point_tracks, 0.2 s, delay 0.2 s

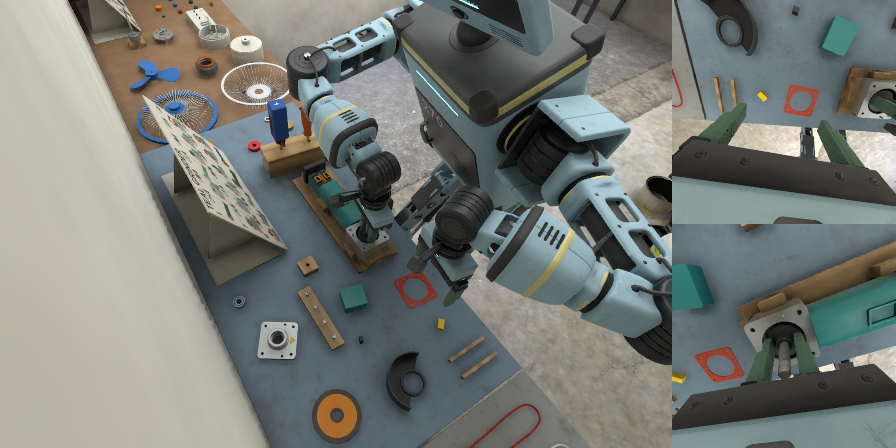R 80 18 970, -3 59 80, -40 -75 53, 28. L 197 107 790, -3 59 81, -39 -75 53, 100. Base. Camera 861, 3 -59 -81
0: (372.7, 199.3, 0.873)
1: (371.8, 238.0, 0.957)
2: (363.1, 223.2, 0.983)
10: (448.8, 243.8, 0.693)
11: (418.1, 252.8, 0.822)
12: (449.6, 301.9, 0.758)
base: (0.000, 0.000, 0.000)

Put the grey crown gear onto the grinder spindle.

0: (373.5, 193.1, 0.857)
1: (372.5, 233.0, 0.941)
2: (363.8, 218.1, 0.967)
10: (448.7, 243.9, 0.693)
11: (418.0, 252.9, 0.822)
12: (449.5, 302.1, 0.758)
